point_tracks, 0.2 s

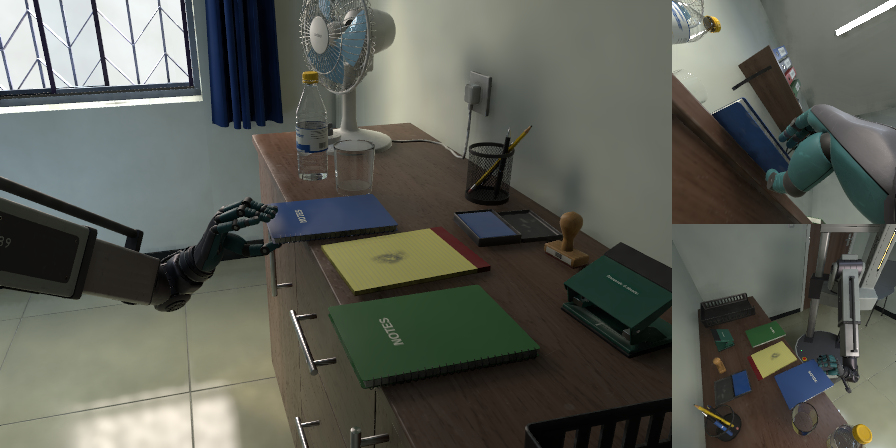R -108 6 968, 99 0 -17, -7 -91 -41, 43, tips 15 18 122, 21 76 123, 4 76 123, -12 76 120, -28 80 107. Camera 404, -1 -91 -41
0: (202.2, 226.3, 0.988)
1: (272.4, 243.4, 0.981)
2: (268.0, 209.0, 0.955)
3: (0.015, 0.018, 0.122)
4: (0.021, 0.076, 0.123)
5: (0.004, 0.076, 0.123)
6: (-0.012, 0.076, 0.120)
7: (-0.028, 0.080, 0.107)

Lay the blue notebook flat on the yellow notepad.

0: (215.3, 228.1, 0.991)
1: (285.2, 239.4, 0.979)
2: (281.0, 212.2, 0.959)
3: (0.016, 0.022, 0.121)
4: (0.021, 0.071, 0.122)
5: (0.004, 0.073, 0.122)
7: (-0.028, 0.078, 0.107)
